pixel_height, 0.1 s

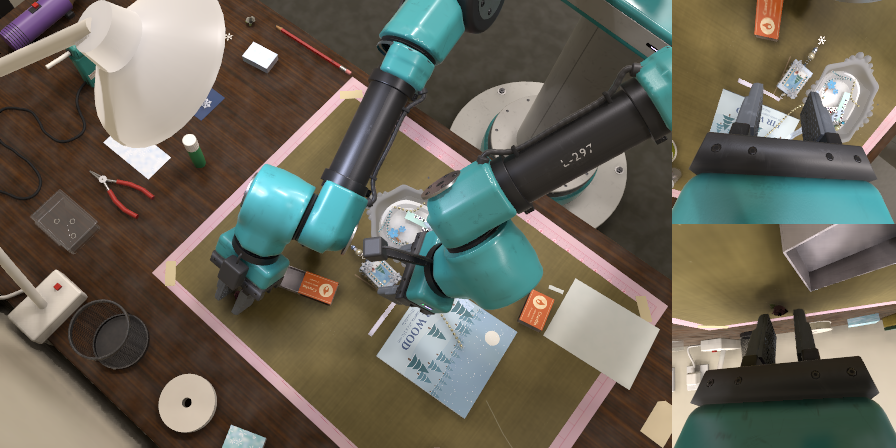R -152 871 225, -38 80 -46, 77 0 -64, 24. L 86 798 233, -47 87 17, 35 0 94, 47. Camera 899, 0 93 36, 100 0 0

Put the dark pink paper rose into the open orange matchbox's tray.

R234296023500500500500 L399275102
